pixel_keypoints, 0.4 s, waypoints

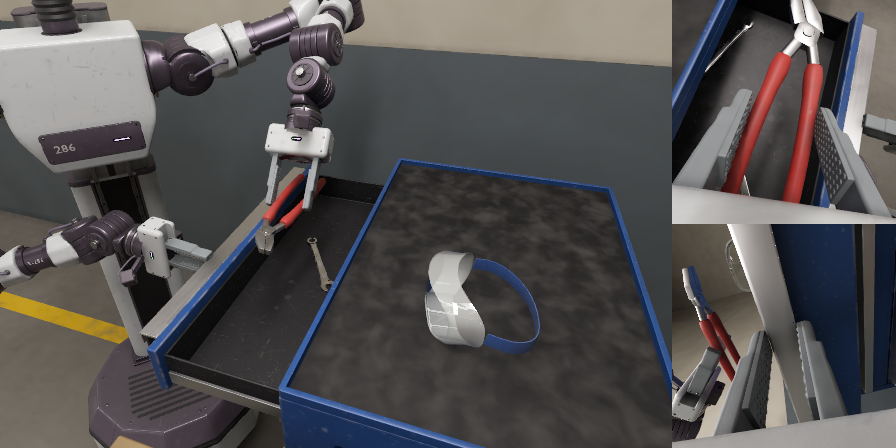R -231 74 823, 94 25 -23, -7 81 58, 24. L -82 -31 762, -17 97 -17, -97 -13 20, 55. Camera 584, -1 -83 -56

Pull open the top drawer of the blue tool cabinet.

R322532500376552510376563493 L450490516418584516453594516
